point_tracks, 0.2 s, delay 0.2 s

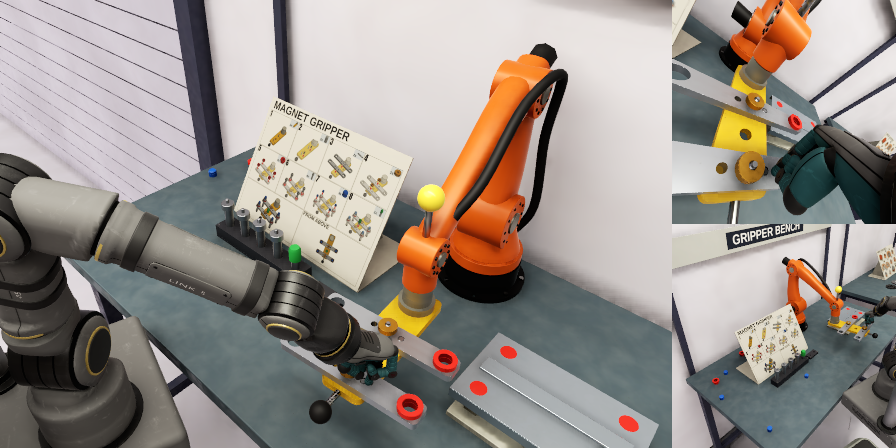R 46 218 741, -1 80 59, 96 -15 23, 0, tips 18 37 67, 15 40 105, 5 37 63. Base. Camera 782, 1 -80 -60
0: (373.0, 319.7, 0.670)
1: (361.3, 381.2, 0.739)
2: (374.9, 378.0, 0.744)
3: (0.018, 0.037, 0.067)
4: (0.015, 0.040, 0.105)
5: (0.005, 0.037, 0.063)
base: (0.000, 0.000, 0.000)

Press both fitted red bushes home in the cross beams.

0: (373.4, 316.9, 0.668)
1: (361.6, 379.0, 0.737)
2: (375.2, 375.8, 0.741)
